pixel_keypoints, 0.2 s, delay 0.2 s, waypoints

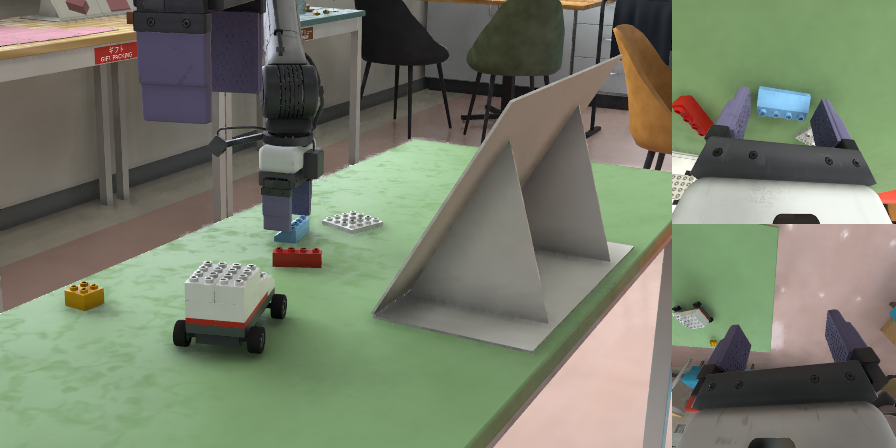R -78 -84 636, -1 96 29, -20 28 -94, 94. L -68 -14 1482, -2 96 28, 28 -27 92, 76. Base. Camera 1151, 2 -96 -29

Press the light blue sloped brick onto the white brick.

R366079500 L452360500460474495442495506 B500500500
